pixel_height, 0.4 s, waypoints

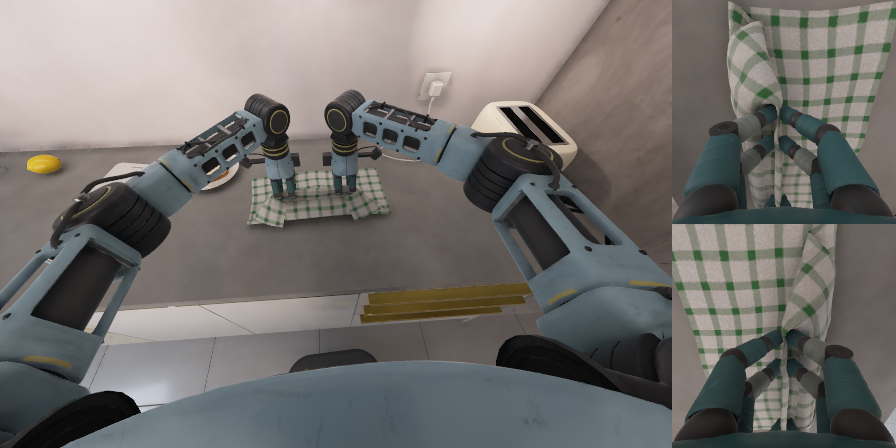R 21 470 440, 0 100 0, 12 0 -99, 0, tips 18 -7 131, 19 9 131, -19 9 132, -19 -7 132. L -137 472 429, 0 100 -1, -11 1 99, 0, tips 18 1 131, 19 -13 131, -19 -16 130, -19 0 129. Base. Camera 539, 0 83 56, 100 0 0

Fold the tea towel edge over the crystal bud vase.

R341184063500500500500t500516491i500475486m500475486r500525485 L286187062501500500500t500483490i500525487m500521490r500481488 B500500500
